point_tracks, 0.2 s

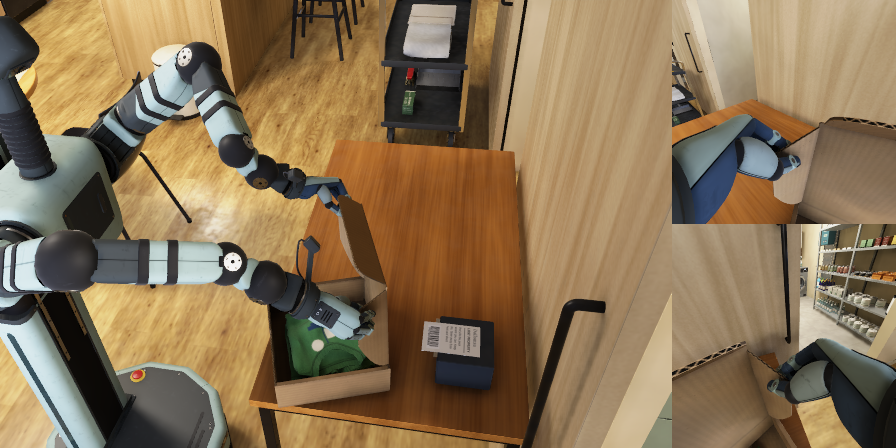R 56 158 1077, 58 12 80, 64 55 -54, 0, tips 13 31 104, 17 42 105, 3 42 105, -11 41 103. L 26 -23 1290, 62 78 3, -63 53 -57, 0, tips 13 -31 104, 18 -42 105, 3 -42 105, -11 -42 102. Base. Camera 1869, -4 -76 -65
0: (326.4, 313.4, 0.981)
1: (363.5, 310.0, 1.083)
2: (371.1, 317.2, 1.072)
3: (0.013, 0.031, 0.104)
4: (0.017, 0.042, 0.105)
5: (0.003, 0.042, 0.105)
6: (-0.011, 0.041, 0.103)
10: (311.7, 167.1, 1.286)
11: (344.6, 214.7, 1.285)
12: (350.5, 209.7, 1.296)
13: (0.013, -0.031, 0.104)
14: (0.018, -0.042, 0.105)
15: (0.003, -0.042, 0.105)
16: (-0.011, -0.042, 0.102)
base: (0.000, 0.000, 0.000)

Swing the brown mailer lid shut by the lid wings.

0: (324.9, 313.1, 0.982)
1: (362.7, 309.7, 1.083)
2: (370.1, 317.1, 1.072)
3: (0.014, 0.047, 0.098)
4: (0.016, 0.033, 0.102)
5: (0.003, 0.040, 0.103)
6: (-0.010, 0.038, 0.102)
10: (311.7, 167.3, 1.286)
11: (344.8, 214.7, 1.284)
12: (350.7, 209.7, 1.296)
13: (0.014, -0.045, 0.099)
14: (0.017, -0.033, 0.102)
15: (0.003, -0.039, 0.103)
16: (-0.010, -0.040, 0.101)
